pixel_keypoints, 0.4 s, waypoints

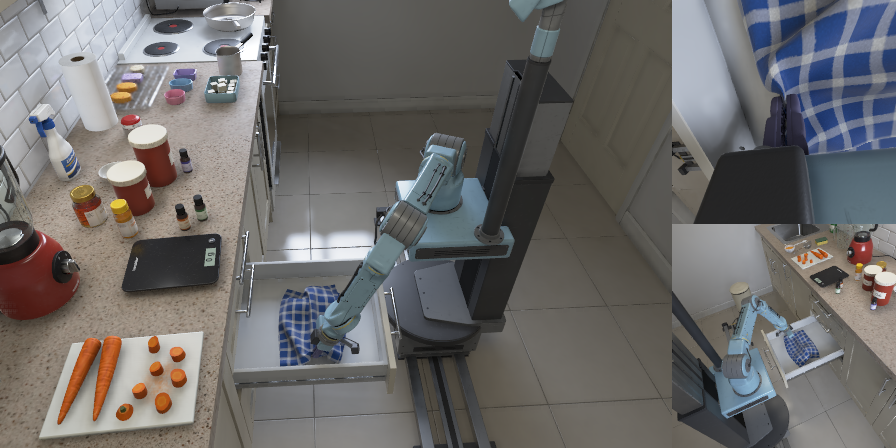R -60 389 1440, -40 70 60, -7 -67 74, 3. Base. Camera 1763, 0 -74 -67

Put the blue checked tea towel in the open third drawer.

R495654493480700485479674504 B500501500
